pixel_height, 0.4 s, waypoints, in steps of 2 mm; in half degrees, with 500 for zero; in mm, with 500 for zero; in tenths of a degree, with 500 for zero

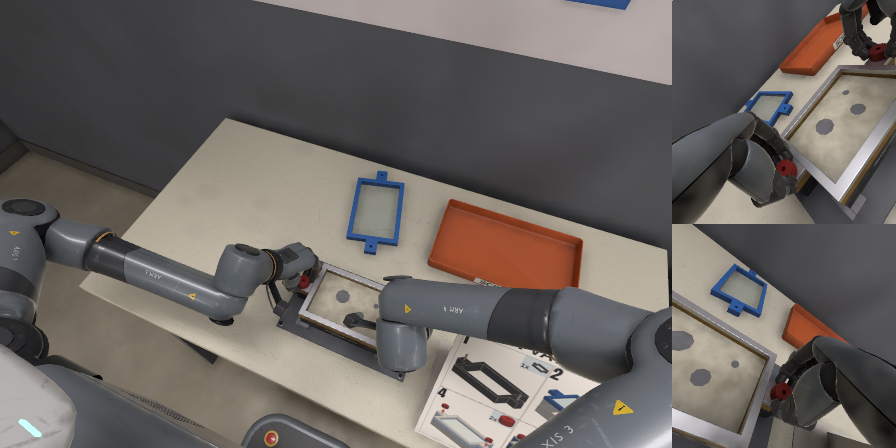R 120 759 259, 0 100 0, 53 0 85, 18, tips 16 29 123, 25 63 124, 6 63 124, -14 43 56. L -95 758 354, 0 100 0, -68 0 -74, 18, tips 16 -29 123, 25 -62 124, 6 -64 124, -13 -42 57. Base. Camera 1699, -3 83 55, 100 3 0

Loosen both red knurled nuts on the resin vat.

R405322471500484500485t502518495i499491497m500490496r500499500 L303279471500482501485t503479493i499511496m500510496r500500500
